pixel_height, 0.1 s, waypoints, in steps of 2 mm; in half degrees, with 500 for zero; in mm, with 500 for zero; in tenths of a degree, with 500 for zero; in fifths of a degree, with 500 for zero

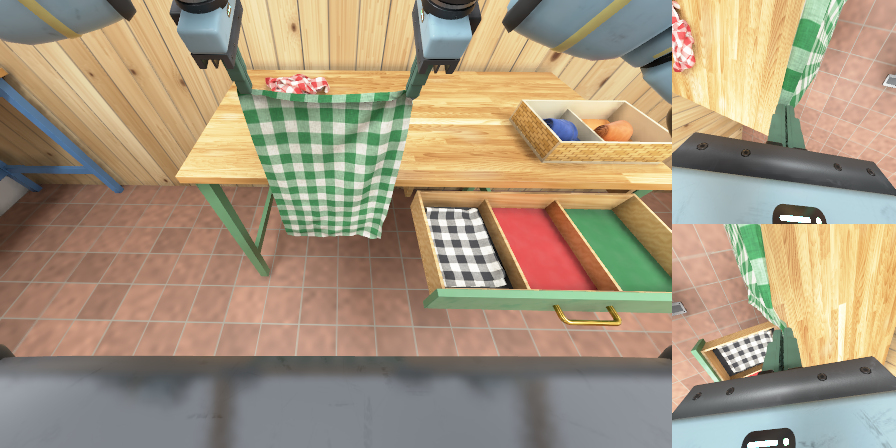R 133 180 413, 0 94 35, 1 -35 94, 2. L -158 176 417, 1 94 34, 0 34 -94, 0. Base. Head 0 55. Camera 1245, 0 82 57, 100 0 0

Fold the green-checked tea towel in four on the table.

R413086532500500500503 L243083534500500500499 B500501500 E499500
